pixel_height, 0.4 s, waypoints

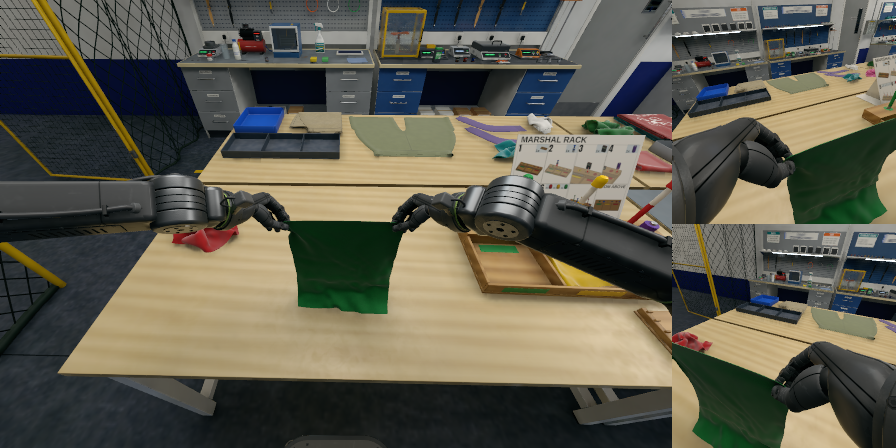R 125 361 351, -58 82 1, 1 0 100, 0, tips 15 36 103, 17 48 105, 3 47 104, -10 44 102, -23 45 92. L -106 361 353, 57 82 -1, -1 -1 -100, 0, tips 14 -38 102, 18 -48 105, 3 -47 104, -11 -43 102, -23 -45 92. Base. Head 0 45. Camera 635, 0 71 71, 100 0 0

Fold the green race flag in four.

R390213255500500502500t499506498i500494498m500498499r500501500l500500500 L289212254501499493500t500495498i499506498m500499501l500499500 B500500500
